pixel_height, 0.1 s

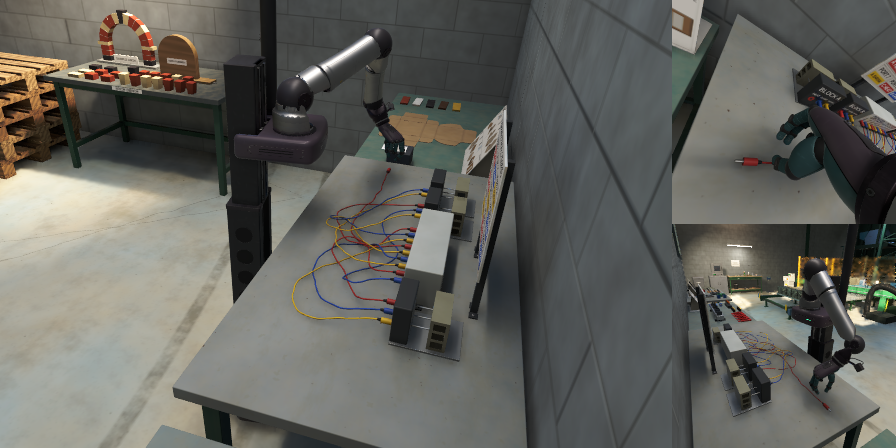R 273 769 1878, 0 100 0, 77 0 -63, 24, tips 15 27 124, 23 66 125, 6 66 126, -10 41 66, -21 39 60. Base. Camera 855, 3 51 86, 100 -5 0

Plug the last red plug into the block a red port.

R389158066500463500500t500500500i500500500m500501500r500500499l500500500 B500500500
